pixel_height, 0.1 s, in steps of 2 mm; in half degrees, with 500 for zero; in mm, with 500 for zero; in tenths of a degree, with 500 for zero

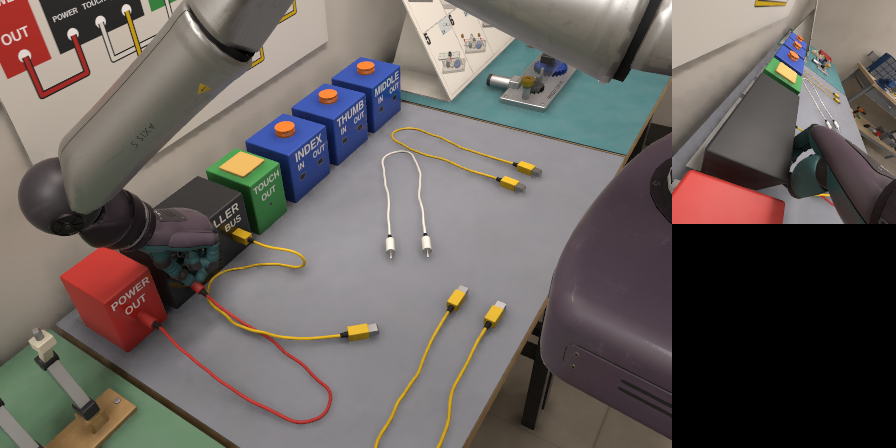R -239 544 566, -4 100 1, 69 2 72, 0, tips 12 43 122, 23 56 125, 7 57 126, -10 41 60, -21 41 55. Base. Camera 1394, -5 64 77, 100 8 0

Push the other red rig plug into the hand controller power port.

R188275424499500500500t504499501i500496499m500496498r500500500l500500500
